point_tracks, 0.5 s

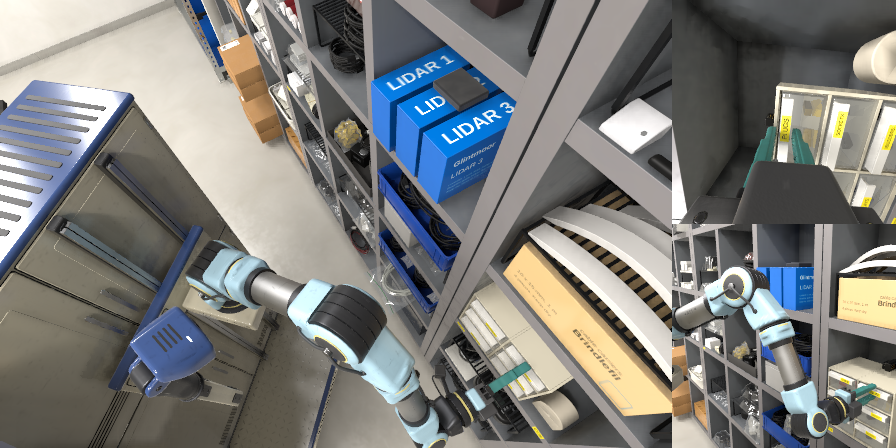R 399 313 806, 88 -46 14, 12 49 87, 21. Camera 1927, -12 -49 -87
0: (474.5, 397.6, 0.789)
1: (523.4, 366.7, 0.788)
2: (517.3, 369.6, 0.824)

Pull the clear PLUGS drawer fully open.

0: (473.0, 398.9, 0.788)
1: (520.4, 368.8, 0.796)
2: (517.5, 370.2, 0.813)
